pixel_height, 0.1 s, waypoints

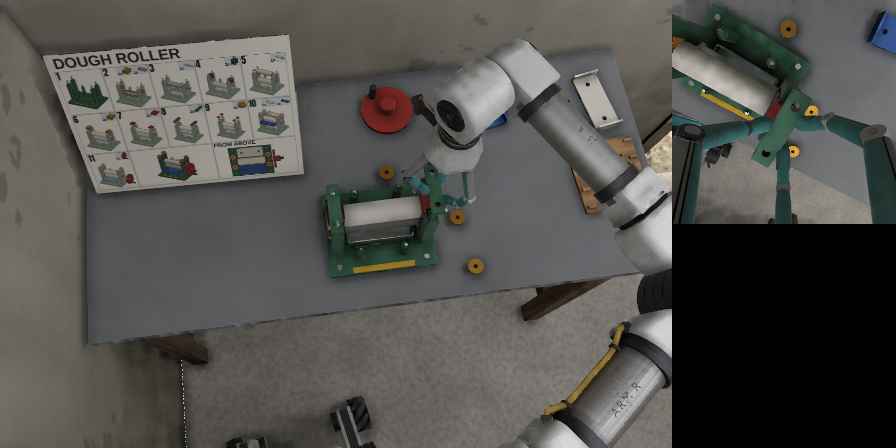R 171 985 391, 1 100 -1, 99 -1 13, 27, tips 0 -19 201, 17 10 199, -18 10 200. Base. Camera 1179, 0 95 31, 100 0 0

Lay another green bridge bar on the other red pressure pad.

R436191185500500500485t500518494i498487497m501487498 B500500500
